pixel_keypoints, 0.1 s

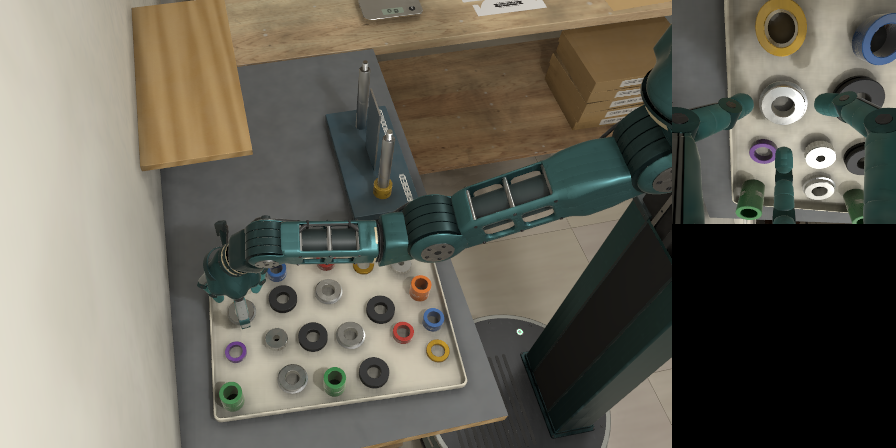R -182 145 1188, -2 56 83, 97 19 -11, 62, tips 0 -40 153, 34 20 153, -34 20 153. Base. Camera 1124, 2 -56 -83

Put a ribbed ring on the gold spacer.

R397575516383613515426629514t500501500i499500499m500500500 B500500500
